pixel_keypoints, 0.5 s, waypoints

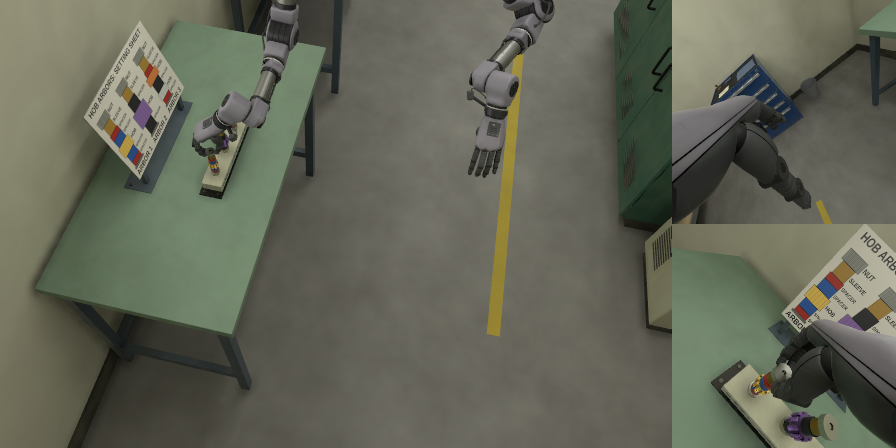R -408 -235 1864, -3 50 86, -100 5 -6, 23, tips 14 28 124, 22 66 125, 5 65 124, -12 42 56, -28 40 51. L 419 -201 1711, -3 50 87, 23 -84 49, 96, tips 15 12 123, 26 -105 124, 5 -106 125, -16 -106 122, -40 -102 103. Base. Camera 1677, 3 -50 -87

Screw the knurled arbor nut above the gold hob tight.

R368355500376395497372387504t502513496i499494498m500495498r500501500l500499501 L649360500640376500636421500 B500500500
